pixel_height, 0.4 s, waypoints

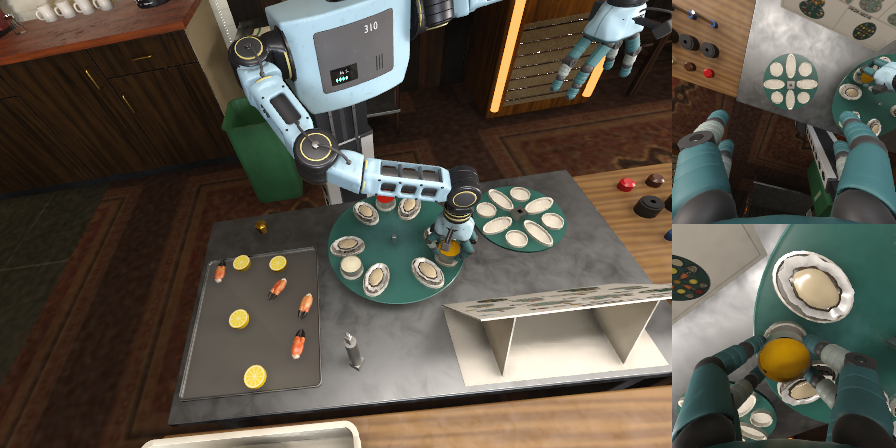R 182 729 487, -1 100 1, -89 -1 45, 37, tips 19 -26 130, 19 27 131, -19 27 131, -19 -26 131. L 451 397 641, 0 100 0, -92 0 -39, 112, tips 19 66 131, 19 -66 131, -19 -66 131, -19 66 131. Base. Camera 824, -12 77 63, 99 15 0

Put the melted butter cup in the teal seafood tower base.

R448250082499500499485t499510497i500483495m500483495r500515496 L590076427
